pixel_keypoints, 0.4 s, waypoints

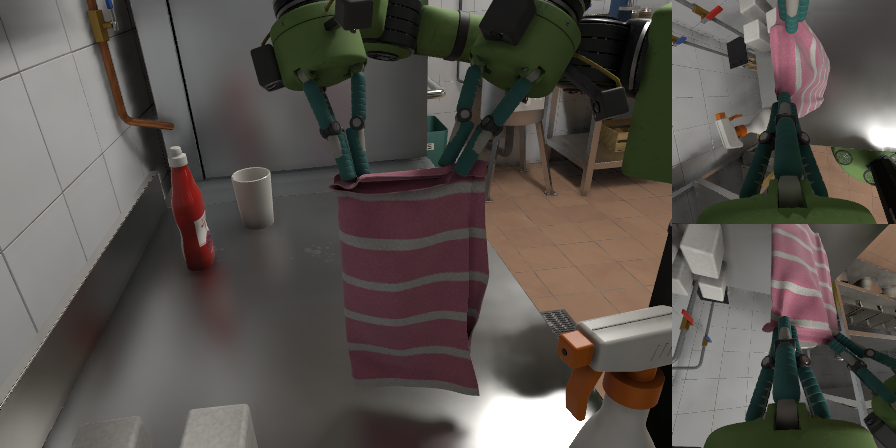R 15 -53 475, 27 96 1, 61 -17 77, 5. L 114 -57 460, -49 87 2, -34 -22 91, 6. Camera 476, -7 -88 -46

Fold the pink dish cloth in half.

R489270599513436605524432594 L675273602612425596624429609
